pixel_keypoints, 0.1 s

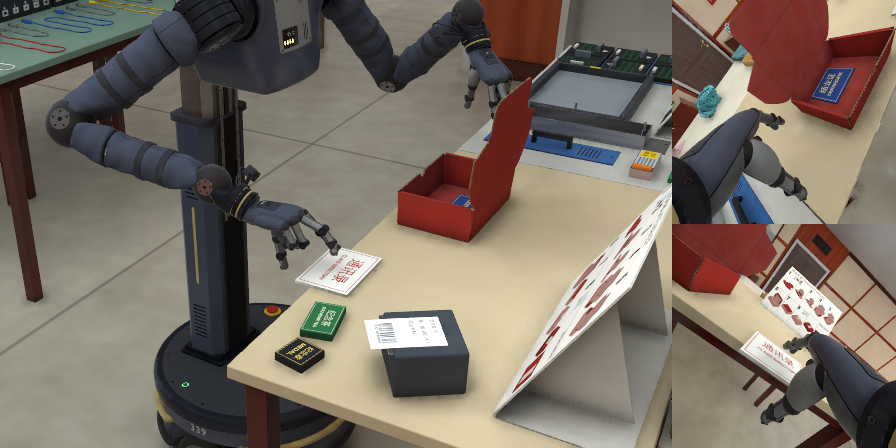R -51 59 1632, 45 86 23, 80 -28 -52, 96, tips 15 -12 123, 24 105 125, 6 107 125, -10 40 66, -21 39 59. L 331 -252 1977, -2 89 46, -49 -41 77, 96, tips 15 12 123, 24 -106 124, 6 -106 125, -10 -40 66, -21 -39 60. Base. Camera 1624, 1 -89 -46

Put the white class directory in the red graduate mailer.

R440463502448560500496533500t500507501i500496500m500495500r500500500l500500500 L650254500t500500500i500500500m500501500r500500500l500500499 B500500500
